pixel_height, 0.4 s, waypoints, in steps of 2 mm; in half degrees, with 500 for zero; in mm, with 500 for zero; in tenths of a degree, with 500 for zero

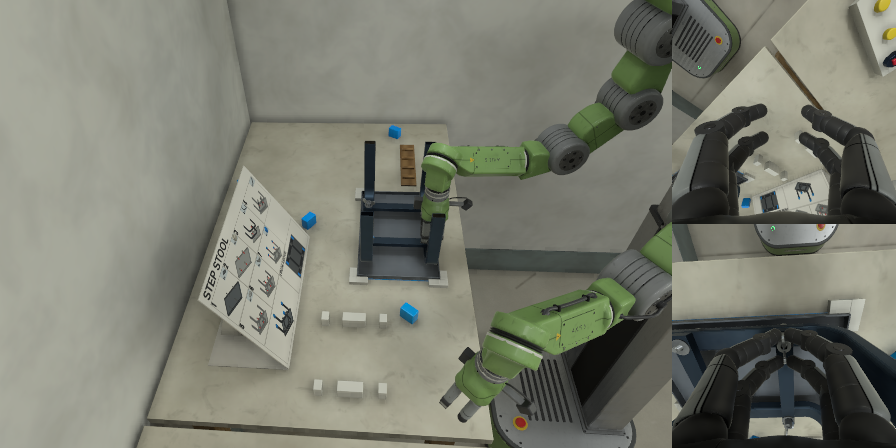R 219 952 890, 0 100 0, -10 0 -100, 1, tips 18 -9 146, 18 8 146, -18 10 146, -18 -8 146. L 208 871 402, -12 99 12, -72 0 -69, 37, tips 18 26 146, 18 -27 146, -18 -26 146, -18 27 146. Base. Camera 1874, -3 71 70, 100 4 0

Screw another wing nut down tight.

R431231470500500500520t500490500i500510501m500509500r500488500 L464396501500500500499t500499500i500500500m500500500r500500500 B500500500
